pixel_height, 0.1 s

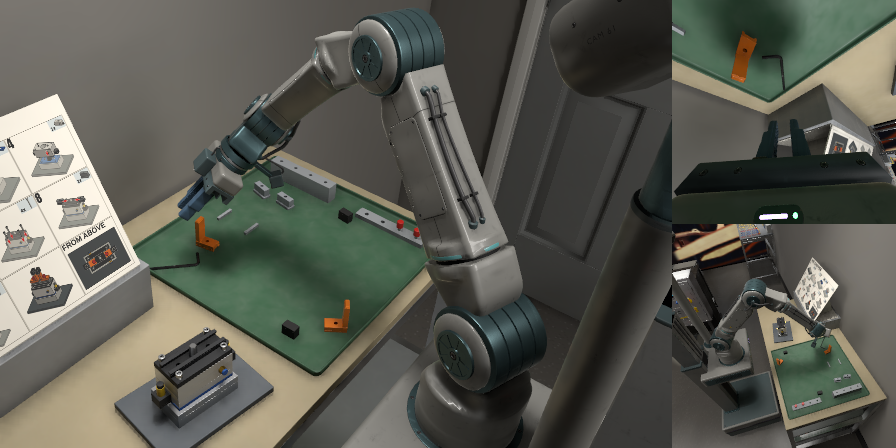R -201 783 1013, -63 77 -15, 23 0 -97, 16. Base. Camera 922, 5 62 79, 100 -8 0

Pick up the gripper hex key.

R186222107500501500500 B500500500
